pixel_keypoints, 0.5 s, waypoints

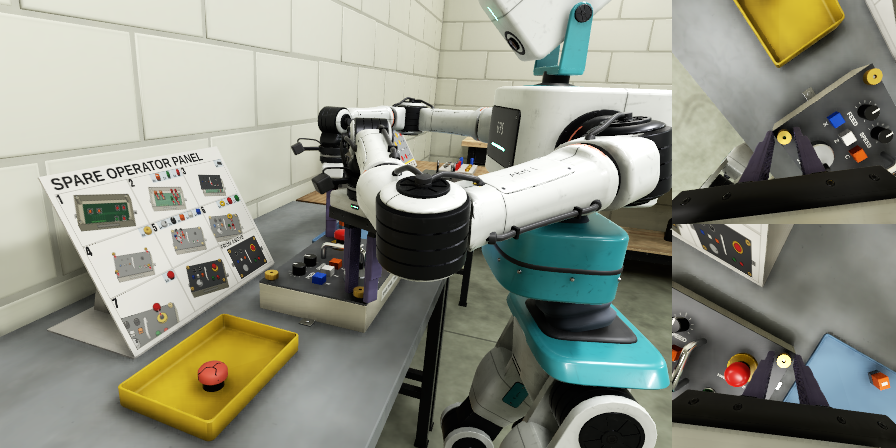R -12 12 1086, -3 95 30, 3 -30 96, 36. L 43 113 769, -4 95 30, -65 -25 71, 36. Base. Camera 407, 3 -95 -30

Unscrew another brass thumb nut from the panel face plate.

R496434500484507514505504486 L527497501529587506518606493 B500500500
